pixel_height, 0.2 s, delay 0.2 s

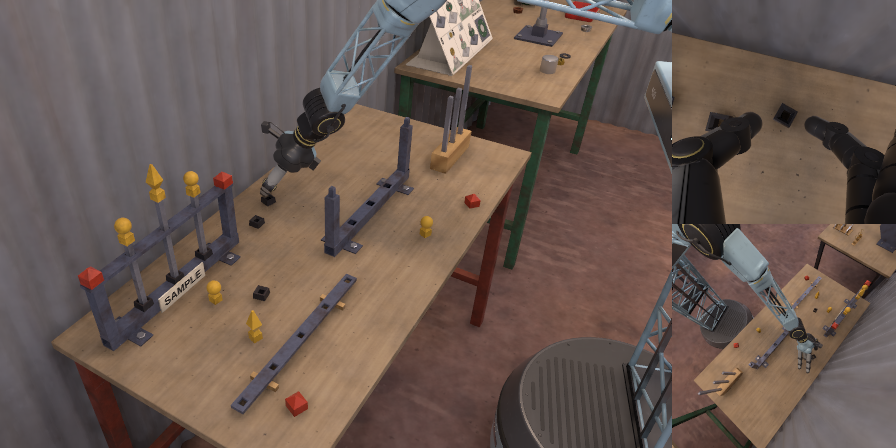R -161 883 1314, -49 84 23, 37 -4 93, 46, tips 0 -36 176, 30 123 159, 0 33 178, -30 123 159. Base. Camera 964, 0 61 79, 100 0 0

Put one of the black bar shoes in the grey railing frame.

R269185063500532500499t500500500i500502498m500500500r500502498 B500500500
